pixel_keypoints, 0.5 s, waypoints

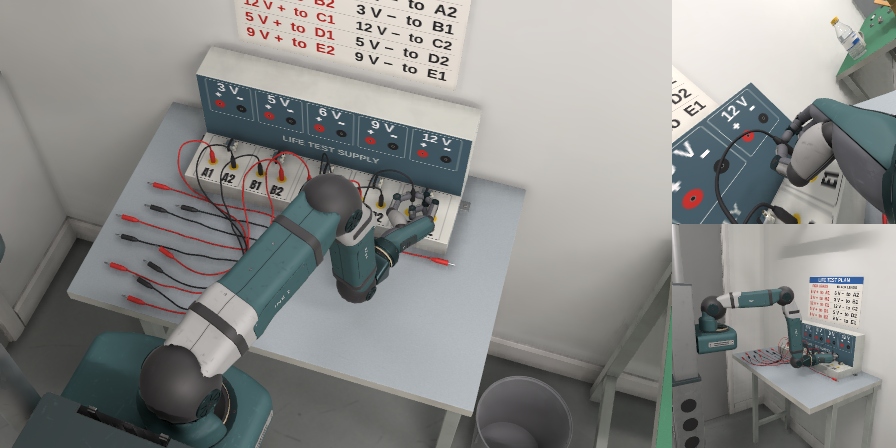R 157 -66 1731, 2 -83 56, 100 1 -4, 0, tips 18 35 105, 19 56 107, 7 45 62. Base. Camera 1517, 0 -55 -83

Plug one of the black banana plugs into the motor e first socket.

R575534515567458511580458512t500504498i501494496m500500500 B500500500
